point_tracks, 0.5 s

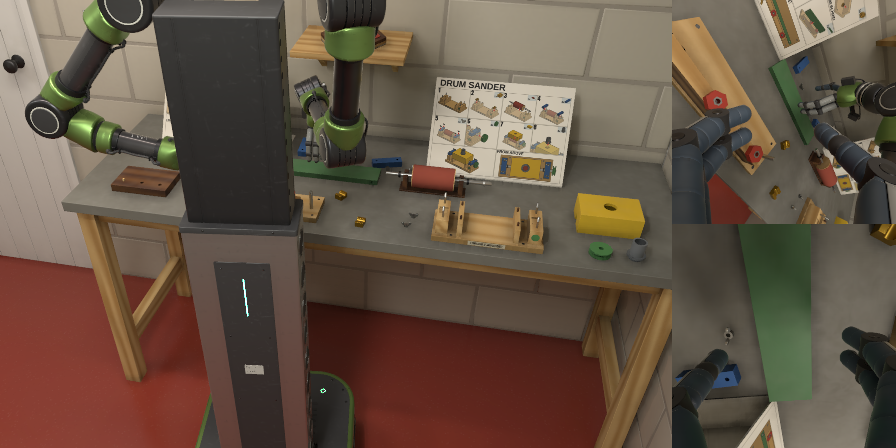R -58 -239 2035, 1 80 59, -22 58 -78, 104, tips 0 -62 145, 12 60 147, -12 60 146. L -239 -205 1749, 25 3 97, 58 -81 -12, 57, tips 0 37 146, 12 -38 147, -12 -37 147. Base. Camera 1102, -1 -81 -59
0: (315.7, 112.3, 1.963)
1: (321.3, 137.4, 2.083)
2: (311.8, 156.8, 1.986)
3: (0.000, -0.062, 0.145)
4: (0.012, 0.060, 0.147)
5: (-0.012, 0.060, 0.146)
10: (228.4, 140.2, 1.633)
11: (254.6, 135.4, 1.744)
12: (238.6, 158.9, 1.754)
13: (0.000, 0.037, 0.146)
14: (0.012, -0.038, 0.147)
15: (-0.012, -0.037, 0.147)
base: (0.000, 0.000, 0.000)

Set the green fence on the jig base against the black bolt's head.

0: (315.2, 127.8, 1.998)
1: (320.9, 151.7, 2.118)
2: (311.2, 171.4, 2.021)
4: (0.012, 0.060, 0.146)
10: (228.3, 140.2, 1.633)
11: (254.9, 135.0, 1.744)
12: (238.3, 159.4, 1.754)
13: (0.000, 0.039, 0.146)
15: (-0.012, -0.038, 0.147)
